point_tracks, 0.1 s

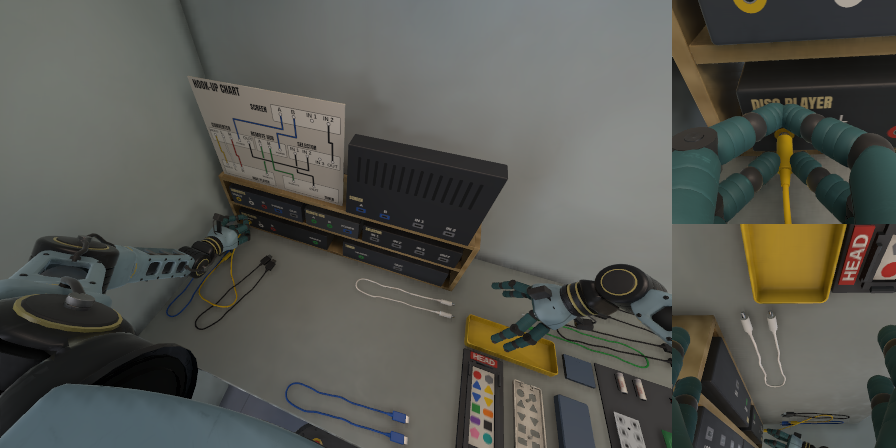R 375 203 617, -47 44 77, -36 70 -62, 112, tips 19 -66 131, 19 66 131, -19 66 131, -19 -66 131. L -297 -3 882, 32 -45 83, 93 31 -18, 0, tips 18 4 129, 19 -5 130, -19 -10 131, -19 11 131. Base. Head 26 49. Camera 1520, 0 -66 -75
0: (561.1, 301.8, 0.525)
1: (501.9, 288.5, 0.658)
2: (502.8, 341.8, 0.577)
3: (0.019, -0.066, 0.131)
4: (0.019, 0.066, 0.131)
5: (-0.019, 0.066, 0.131)
6: (-0.019, -0.066, 0.131)
10: (217.1, 241.0, 0.782)
11: (245.1, 223.0, 0.880)
12: (239.6, 221.0, 0.884)
13: (0.018, 0.004, 0.129)
14: (0.019, -0.005, 0.130)
15: (-0.019, -0.010, 0.131)
16: (-0.019, 0.011, 0.131)
base: (0.000, 0.000, 0.000)
head: (0.449, 0.850)

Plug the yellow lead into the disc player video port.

0: (561.1, 302.0, 0.525)
1: (501.9, 288.6, 0.658)
2: (502.8, 341.9, 0.577)
10: (217.6, 241.1, 0.783)
11: (245.5, 223.0, 0.881)
12: (240.0, 221.1, 0.885)
13: (0.019, -0.017, 0.115)
14: (0.019, 0.028, 0.104)
15: (-0.019, 0.027, 0.104)
16: (-0.019, -0.027, 0.104)
head: (0.448, 0.850)
